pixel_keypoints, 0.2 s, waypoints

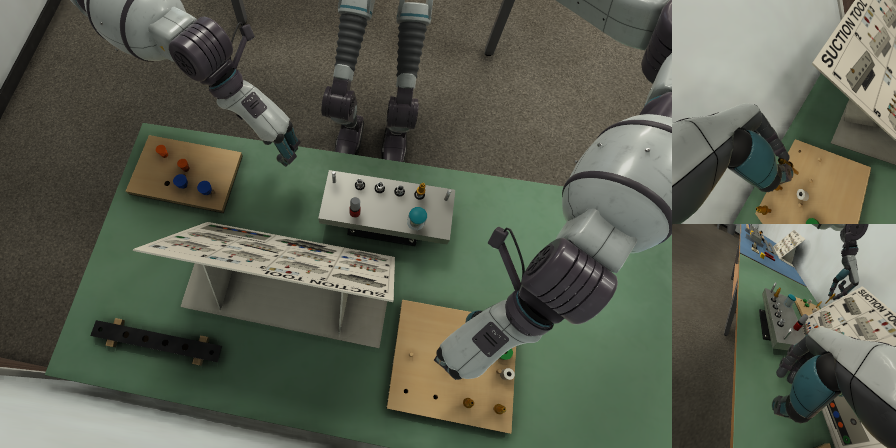R -128 -168 1003, 3 36 93, 73 63 -26, 32, tips 21 32 153, 34 84 155, 9 85 154. L 198 210 778, 3 36 93, 74 -63 22, 0, tips 21 -44 153, 24 -71 155, 9 -56 78. Base. Camera 1772, -3 -36 -93

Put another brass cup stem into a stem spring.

R430333500430370501449393499t500500500i500500500 L641623513627638512619649512t502491497i502508497m500501500 B500500500
